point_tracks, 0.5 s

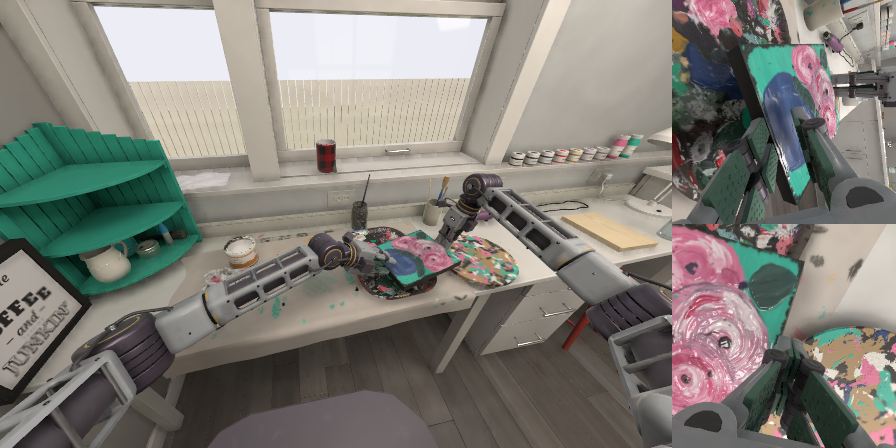R 378 63 791, -17 74 65, 88 -17 43, 0. L 149 119 699, 76 23 61, 48 -82 -29, 27. Camera 598, 0 -82 -57
0: (460.4, 214.9, 0.713)
1: (440.3, 241.5, 0.786)
2: (444.1, 240.3, 0.795)
10: (356.0, 256.1, 0.626)
11: (387.1, 255.3, 0.692)
12: (378.7, 267.1, 0.706)

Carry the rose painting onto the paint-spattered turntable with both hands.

0: (492.2, 212.4, 0.720)
1: (469.0, 239.4, 0.791)
2: (472.1, 238.2, 0.801)
10: (403.3, 255.6, 0.622)
11: (429.6, 253.0, 0.690)
12: (421.4, 264.4, 0.704)
